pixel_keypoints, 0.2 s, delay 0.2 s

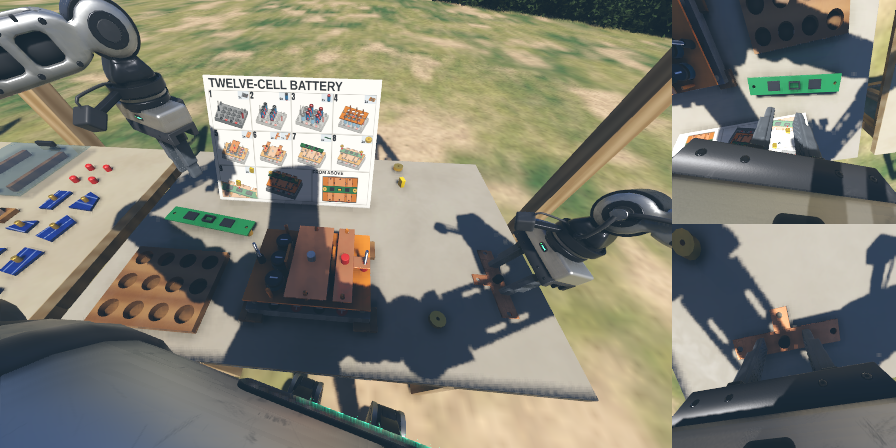R 342 107 461, -28 59 76, 7 -77 63, 50. L -288 -110 437, 0 64 77, -87 -37 31, 27. Base. Head 16 50. Camera 447, 0 -64 -77

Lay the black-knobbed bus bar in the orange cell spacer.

R721533509665588537659568481 L313318500 B500500500 E500499
